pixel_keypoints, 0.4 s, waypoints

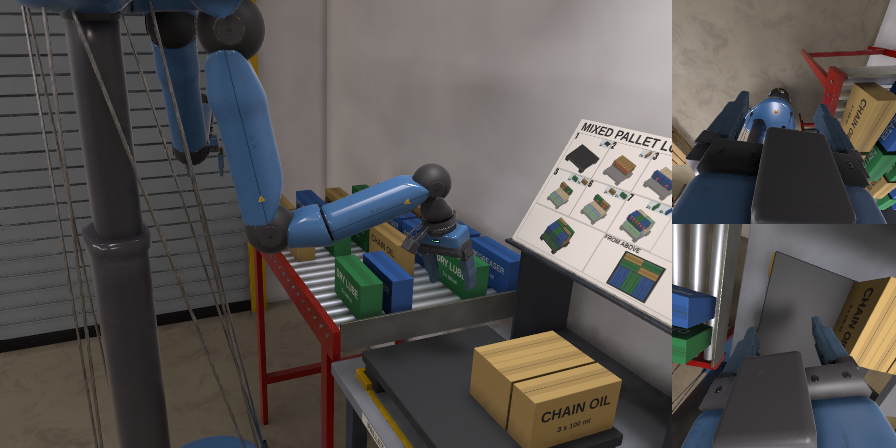R 242 114 1203, 26 86 43, 73 11 -67, 76. L -437 -173 1936, -1 94 34, 99 -4 13, 94. Base. Camera 687, 1 -94 -34

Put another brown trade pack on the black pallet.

R561473590546535584586541611 L367369500 B500500500
